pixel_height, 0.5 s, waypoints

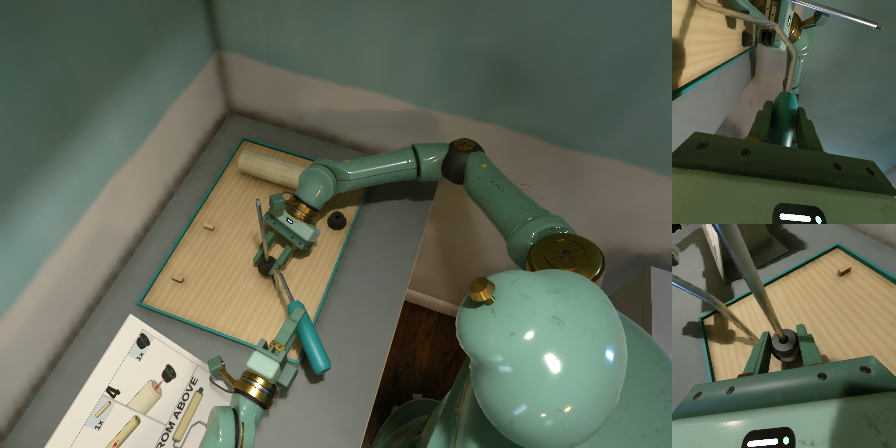R -104 860 440, -52 57 -63, -77 0 64, 35. L -29 761 285, 46 0 89, 0 -100 0, 31. Base. Camera 911, 4 84 53, 100 -5 0

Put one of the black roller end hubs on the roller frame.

R266263051500500499515 L297317150499500500490
